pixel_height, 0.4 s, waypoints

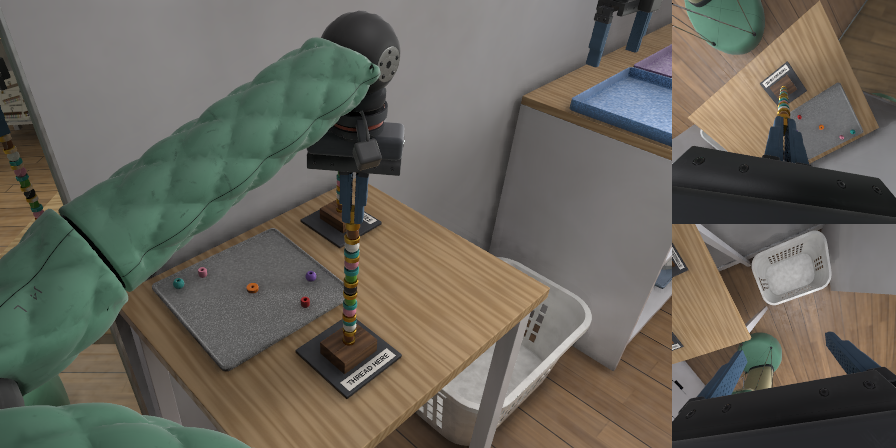R 482 350 972, 0 100 0, 80 0 60, 110. L 26 433 607, 0 100 0, -99 0 13, 4. Base. Camera 712, 1 60 80, 100 -1 0

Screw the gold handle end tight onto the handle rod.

R613049363500500500500 L352211280500500500521 B500500500
